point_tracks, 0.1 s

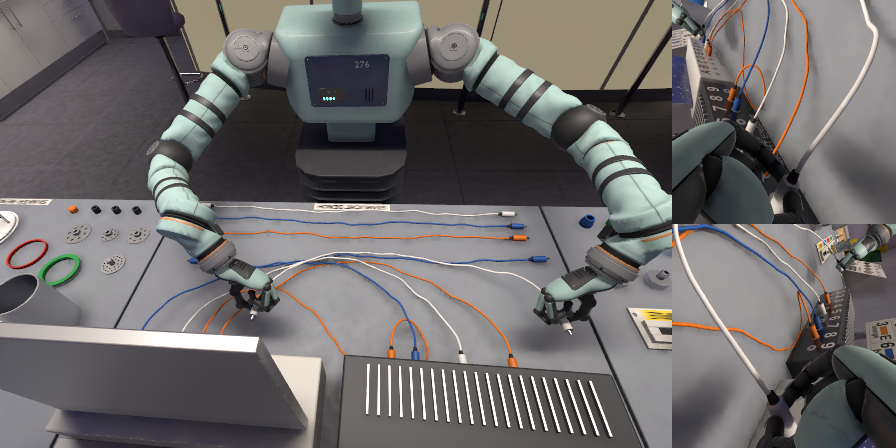R -144 161 603, -2 91 42, 99 8 -14, 4, tips 15 27 91, 15 49 91, 5 37 53. L 379 168 554, 20 90 39, 98 -15 -15, 3, tips 15 -27 90, 15 -49 92, 5 -38 53. Base. Camera 634, -6 -65 -75
0: (249.9, 253.9, 0.553)
1: (249.9, 310.2, 0.605)
2: (262.2, 311.7, 0.602)
3: (0.015, 0.027, 0.091)
4: (0.015, 0.049, 0.091)
5: (0.005, 0.037, 0.053)
10: (566.3, 262.3, 0.508)
11: (568.5, 322.7, 0.553)
12: (553.4, 324.2, 0.556)
13: (0.015, -0.027, 0.090)
14: (0.015, -0.049, 0.092)
15: (0.005, -0.038, 0.053)
base: (0.000, 0.000, 0.000)

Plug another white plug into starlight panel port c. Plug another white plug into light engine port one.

0: (252.6, 261.8, 0.569)
1: (253.4, 316.1, 0.621)
2: (263.5, 317.4, 0.618)
3: (0.016, 0.032, 0.089)
4: (0.016, 0.043, 0.089)
5: (0.005, 0.038, 0.053)
10: (560.3, 270.3, 0.523)
11: (561.9, 328.6, 0.568)
12: (549.4, 329.8, 0.571)
13: (0.016, -0.032, 0.088)
14: (0.016, -0.044, 0.089)
